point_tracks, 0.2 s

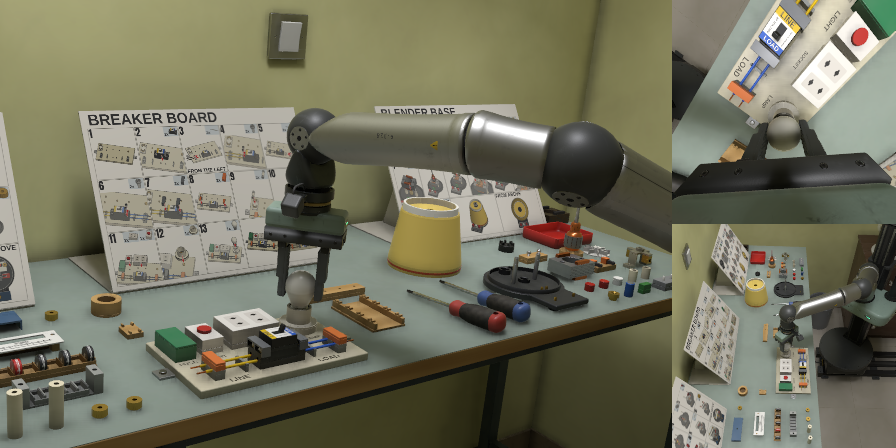R -51 94 1245, -10 96 26, -98 -13 12, 42. Camera 500, 9 -96 -27
0: (307.1, 207.7, 1.214)
1: (320.7, 291.2, 1.241)
2: (278.5, 285.0, 1.249)

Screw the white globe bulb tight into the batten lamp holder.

0: (306.8, 205.5, 1.213)
1: (317.5, 288.6, 1.241)
2: (281.8, 283.6, 1.247)
